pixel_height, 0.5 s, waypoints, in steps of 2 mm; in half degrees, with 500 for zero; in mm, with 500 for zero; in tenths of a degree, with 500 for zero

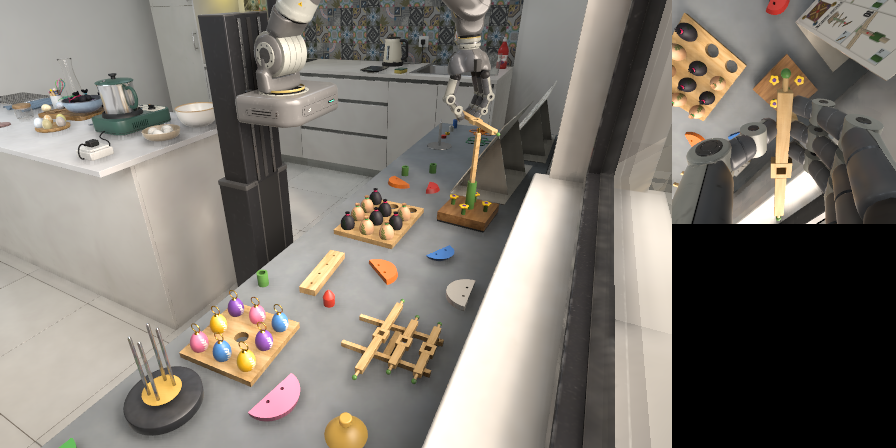R 372 317 1247, 7 100 -2, 98 -6 16, 10, tips 0 -19 176, 30 15 178, 0 15 178, -30 15 178. Base. Camera 1451, -2 48 88, 100 3 0

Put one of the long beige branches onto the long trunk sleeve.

R469112562500499499490t500513495i500495498m500492497r500494498 B500500500
